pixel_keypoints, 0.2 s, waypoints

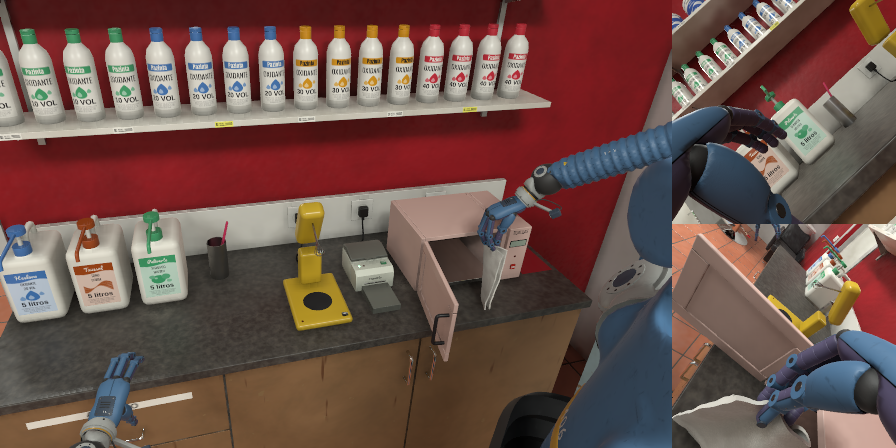R 459 61 1396, -11 86 49, -99 -7 -10, 1, tips 15 29 144, 24 44 144, 6 46 142, -10 42 137. L -462 385 1105, -6 18 98, 2 98 -18, 116, tips 15 27 139, 23 -111 142, 6 -111 142, -10 -112 137. Camera 1821, 3 -87 -50

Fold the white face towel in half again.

R667476500657530500653529500t501512499i498492496m500496498r500501500
